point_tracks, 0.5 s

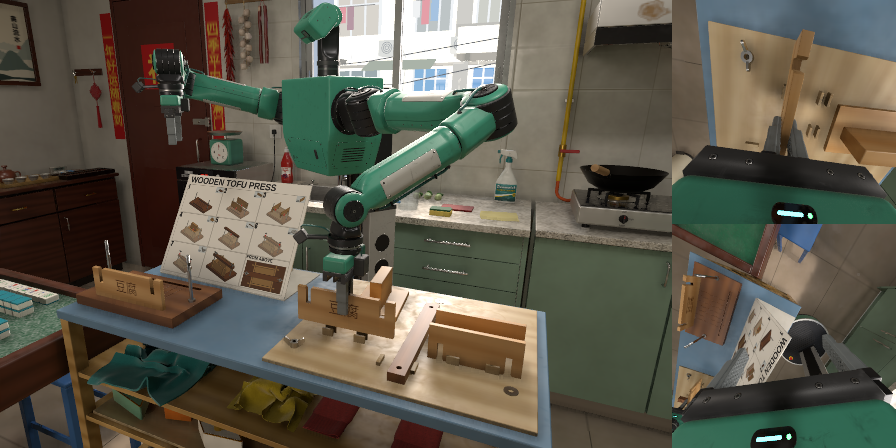R -466 -248 1267, -1 96 27, -21 -27 94, 110. L 18 167 882, 0 96 27, 40 -25 88, 10. Base. Camera 476, 0 -96 -27
0: (170.7, 94.7, 1.234)
1: (171.3, 139.8, 1.206)
2: (177.6, 135.9, 1.328)
10: (344.1, 249.5, 0.850)
11: (346.4, 302.6, 0.895)
12: (340.8, 308.7, 0.869)
base: (0.000, 0.000, 0.000)

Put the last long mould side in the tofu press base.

0: (170.6, 94.7, 1.235)
1: (171.2, 139.7, 1.206)
2: (177.5, 135.9, 1.328)
10: (305.2, 219.5, 0.879)
11: (308.4, 273.7, 0.918)
12: (304.0, 276.9, 0.900)
